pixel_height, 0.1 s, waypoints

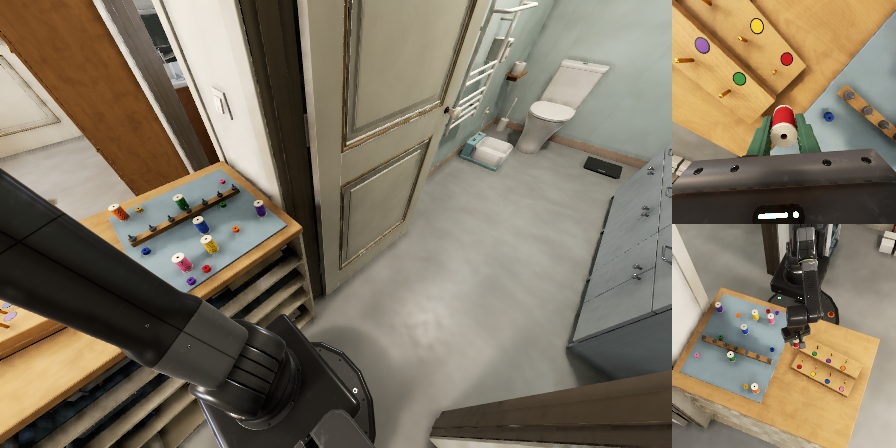R -621 442 301, 0 100 0, 5 0 100, 29. Base. Head -45 48. Camera 576, 0 74 67, 100 0 0

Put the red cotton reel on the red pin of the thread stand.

R041256134501500501490 B500500500 E502499
